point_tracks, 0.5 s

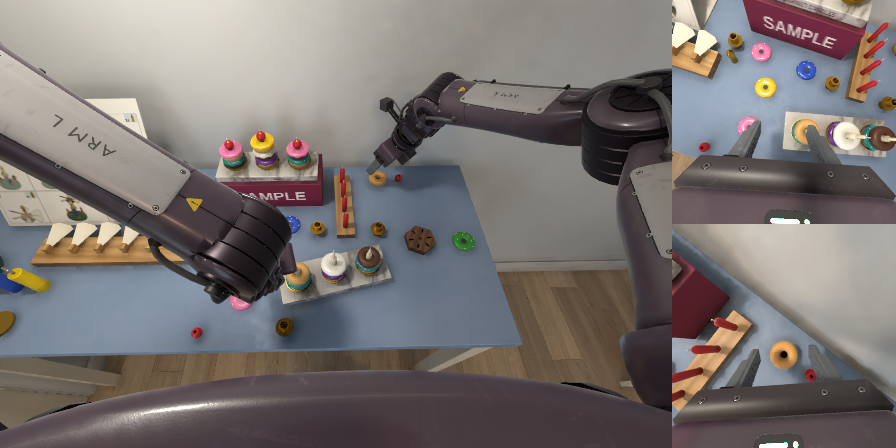R 122 -167 787, -30 25 92, 71 -58 39, 68. L -130 74 543, -11 11 99, 97 -21 14, 64. Base. Head -2 56. Camera 632, 0 -55 -83
0: (402.0, 139.0, 0.676)
1: (368.8, 170.1, 0.770)
2: (389.9, 154.0, 0.804)
10: (255.7, 264.3, 0.425)
11: (287.8, 257.4, 0.549)
12: (243.1, 267.8, 0.537)
base: (0.000, 0.000, 0.000)
head: (-0.036, 0.978)

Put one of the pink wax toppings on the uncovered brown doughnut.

0: (401.6, 138.8, 0.676)
1: (368.5, 169.9, 0.769)
2: (389.6, 153.8, 0.803)
10: (218.6, 283.4, 0.462)
11: (258.6, 275.4, 0.586)
12: (213.3, 286.1, 0.574)
